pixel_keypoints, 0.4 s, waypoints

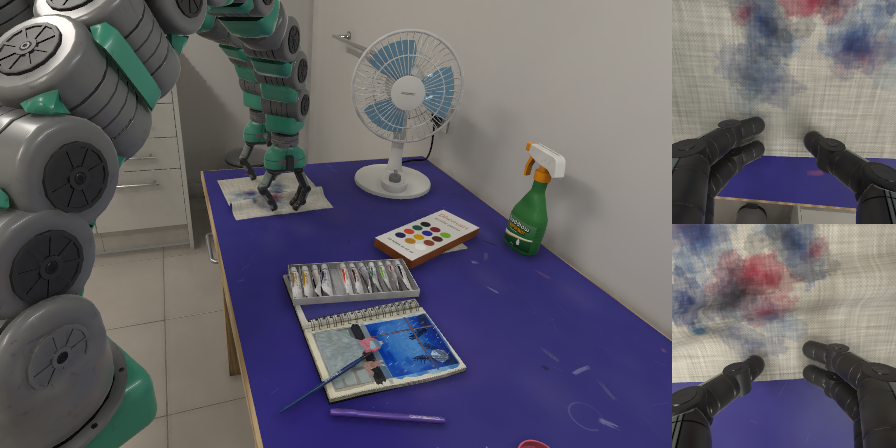R -122 -48 1034, -7 87 50, 92 -13 36, 32, tips 0 -25 145, 12 24 146, -12 24 146. L -197 -135 1174, -6 86 50, -92 14 -36, 33, tips 0 26 145, 12 -24 147, -12 -24 147. Camera 498, 7 -86 -50

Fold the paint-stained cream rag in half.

R448398501438471502457467500t500504500i500496500m500496500 L425360501419426502435423499t500496500i500505500m500505500
